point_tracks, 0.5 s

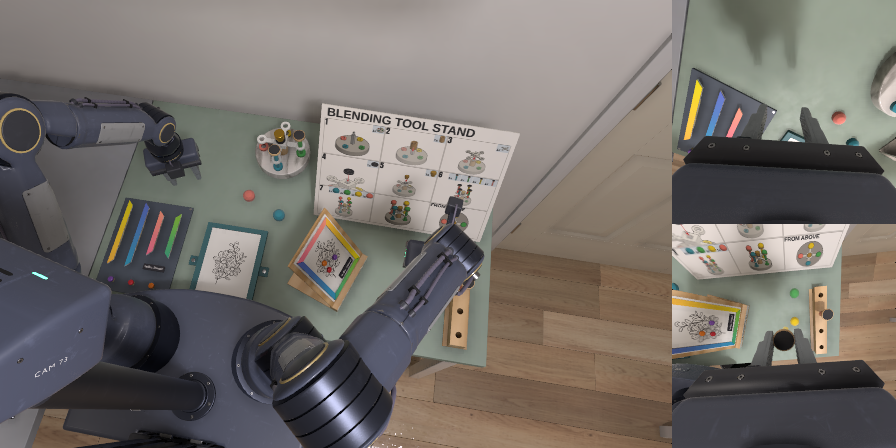R 179 72 904, 4 13 99, 99 15 -6, 28. L -362 -113 1132, 0 37 93, 96 -25 11, 48. Base. Camera 1105, 0 -37 -93
0: (439.1, 257.0, 0.785)
1: (415.6, 258.5, 0.906)
2: (440.8, 262.6, 0.903)
10: (168.2, 150.4, 1.020)
11: (198.4, 172.5, 1.135)
12: (170.4, 179.3, 1.128)
base: (0.000, 0.000, 0.000)

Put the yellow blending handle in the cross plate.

0: (390.5, 205.4, 0.808)
1: (374.7, 213.4, 0.928)
2: (396.9, 216.9, 0.925)
